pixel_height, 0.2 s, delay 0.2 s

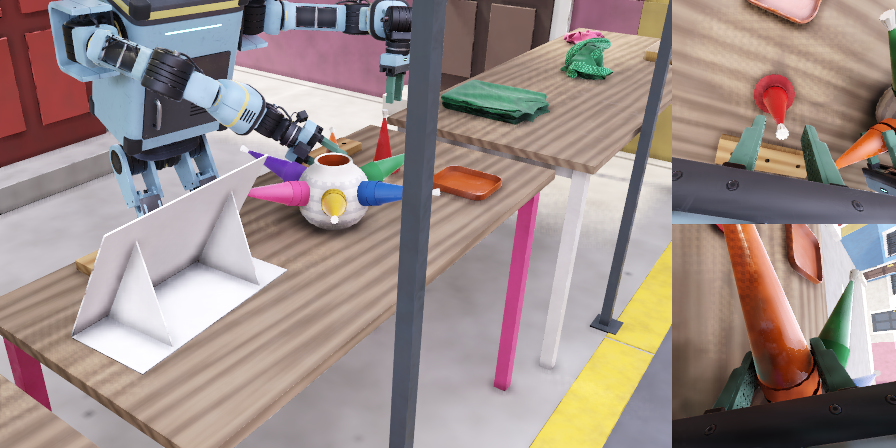R 1 697 1685, 85 53 -7, 51 -84 -21, 56. L 162 576 1863, -5 99 -11, -51 -12 -85, 40. Base. Camera 797, 0 46 89, 100 0 0

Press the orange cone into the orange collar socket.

R335164098500501500488 L386100208513500494500 B500500500
